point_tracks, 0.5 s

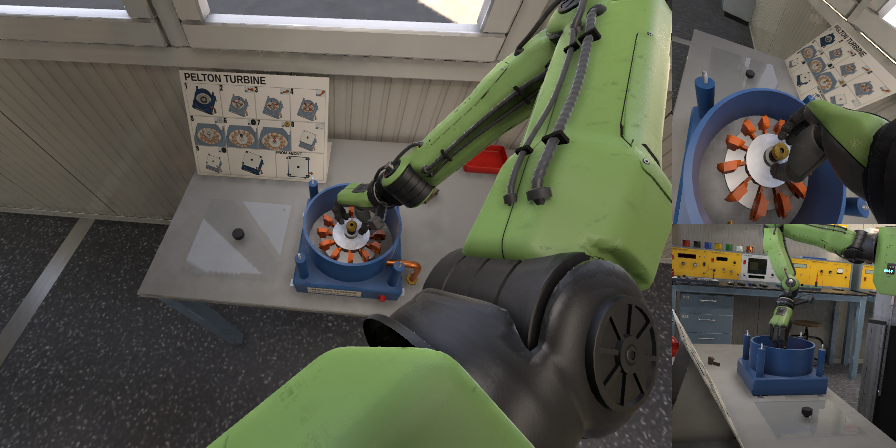R 39 0 677, 2 60 80, -74 -53 42, 39, tips 15 20 124, 24 74 125, 6 74 125, -10 40 66. Base. Head -37 57. Camera 707, 0 -54 -84
0: (352.7, 187.5, 0.581)
1: (361.2, 229.7, 0.665)
2: (342.0, 216.4, 0.689)
3: (0.015, 0.020, 0.124)
4: (0.024, 0.074, 0.125)
5: (0.006, 0.074, 0.125)
6: (-0.010, 0.040, 0.066)
base: (0.000, 0.000, 0.000)
head: (-0.651, 1.001)

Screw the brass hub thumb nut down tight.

0: (353.5, 192.2, 0.577)
1: (362.8, 228.0, 0.672)
2: (339.7, 219.8, 0.685)
3: (0.015, 0.019, 0.124)
6: (-0.010, 0.041, 0.066)
